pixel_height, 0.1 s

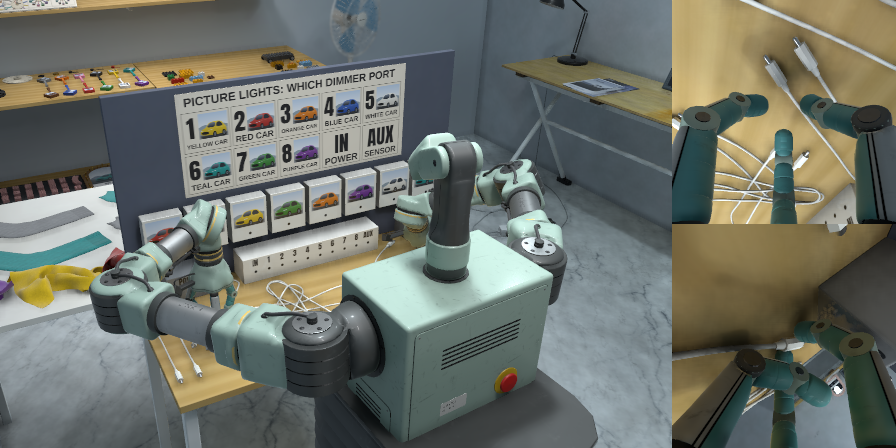R 251 916 1616, 26 74 62, 29 -67 68, 28, tips 0 29 102, 16 10 147, -16 10 147. L -262 867 1194, 0 100 0, -98 0 21, 32, tips 0 25 146, 21 -12 146, -21 -12 147. Base. Camera 924, 0 47 88, 100 0 0

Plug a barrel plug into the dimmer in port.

R425243005500500500499t500500499i503498499m501498499 L214318057500500500501t500500500i500500500m499500500
